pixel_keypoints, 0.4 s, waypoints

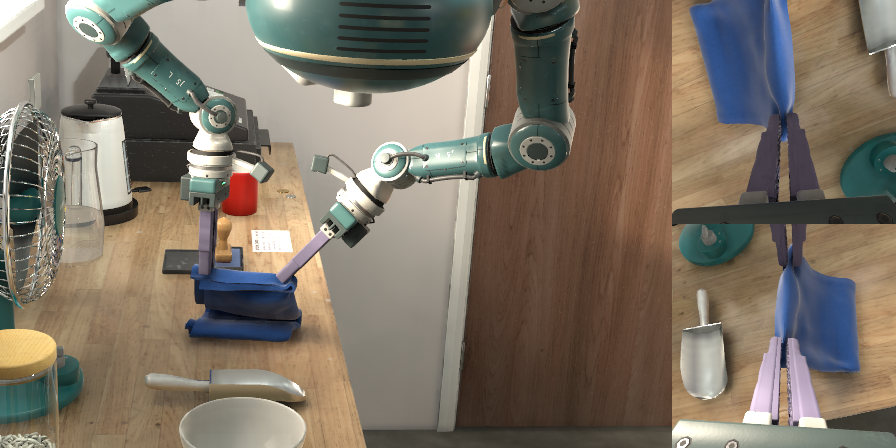R -73 73 1592, -70 69 18, 17 -8 98, 6. L -194 61 1610, -7 97 23, -17 21 -96, 6. Camera 697, 5 -95 -31

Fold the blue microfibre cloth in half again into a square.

R510467506451552501454551498 L376421500371541499374536495
